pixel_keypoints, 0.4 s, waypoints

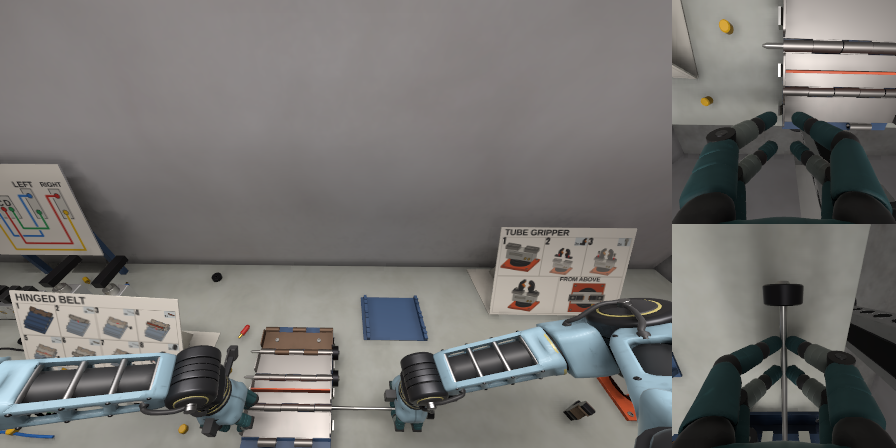R 156 439 573, 1 75 66, -2 66 -75, 2, tips 19 -9 130, 19 9 130, -19 9 130, -19 -9 130. L -210 400 504, 1 77 64, 100 0 -1, 14, tips 19 15 131, 19 -15 131, -19 -15 131, -19 15 131. Base. Camera 770, 0 -75 -66

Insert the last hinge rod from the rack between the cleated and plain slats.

R570751500560767496561779505t500511495i500481490m500482491r500517492 L381757500410783500390783500t500500500i500500500m500500500r500500500 B500500500
